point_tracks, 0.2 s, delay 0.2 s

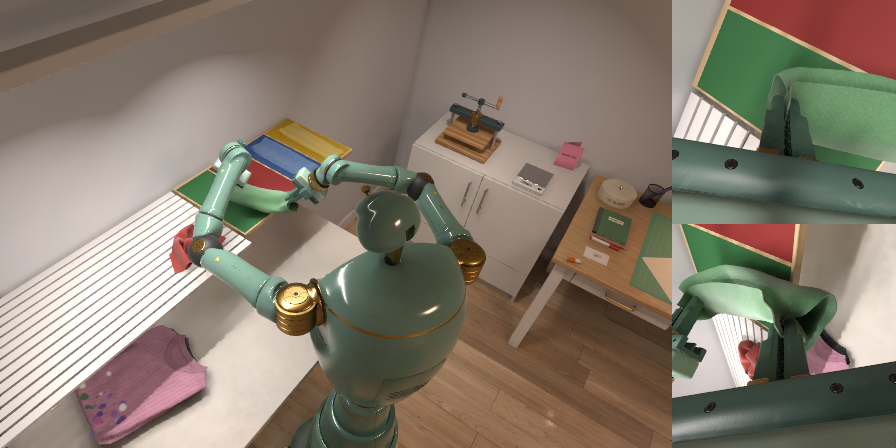R -150 -83 1546, -71 38 60, 67 63 39, 3. L -354 -141 1578, -29 24 93, 84 53 12, 3. Base. Camera 2302, 8 -71 -70
0: (314.0, 181.7, 1.474)
1: (286.3, 195.2, 1.541)
2: (291.3, 199.9, 1.550)
10: (231.6, 167.9, 1.467)
11: (231.3, 182.5, 1.580)
12: (225.4, 178.7, 1.577)
base: (0.000, 0.000, 0.000)

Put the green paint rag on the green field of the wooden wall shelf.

0: (292.3, 186.2, 1.478)
1: (264.8, 194.7, 1.547)
2: (268.9, 200.2, 1.555)
10: (214.6, 164.2, 1.497)
11: (216.1, 176.3, 1.612)
12: (210.8, 171.3, 1.610)
